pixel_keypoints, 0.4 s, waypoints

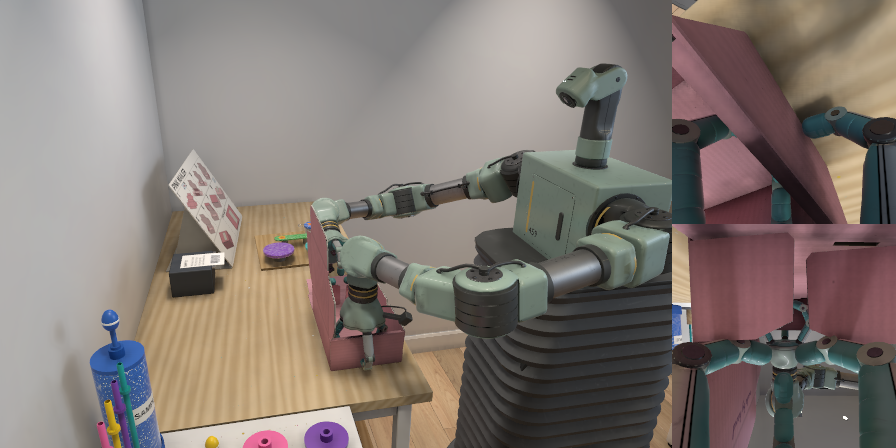R 12 137 1211, 18 69 -70, 89 -42 -18, 24, tips 0 -21 133, 17 10 133, -18 10 132. L 54 284 1062, 0 93 38, 20 37 -91, 39, tips 0 27 133, 23 -17 134, -22 -17 134. Base. Camera 677, -1 -93 -38

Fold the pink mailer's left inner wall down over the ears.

R495535503494596504515582502t500492504i510503503m500500500 L525629498527708508523694487t500490495i486511491m515513490 B500500500
